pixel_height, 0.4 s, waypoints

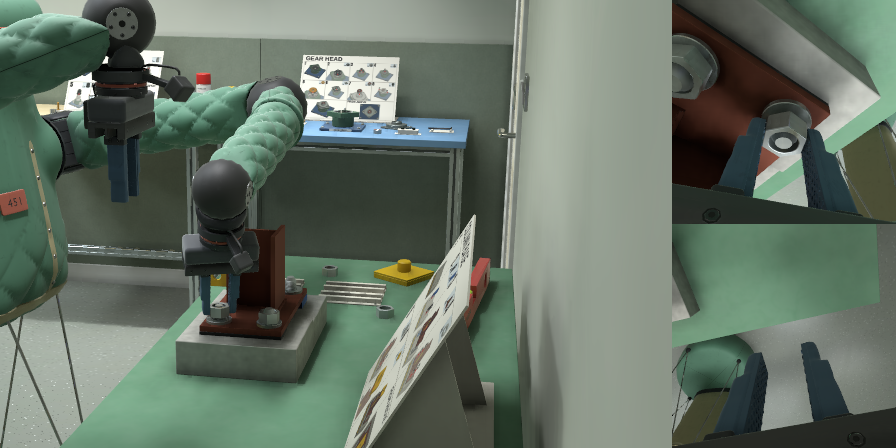R -263 267 1222, 0 100 0, -15 0 -99, 28. L -175 502 1466, -7 95 30, -97 1 -24, 30. Camera 602, 0 24 97, 100 -2 0

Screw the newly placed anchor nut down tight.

R124189335 L217303100500537500496
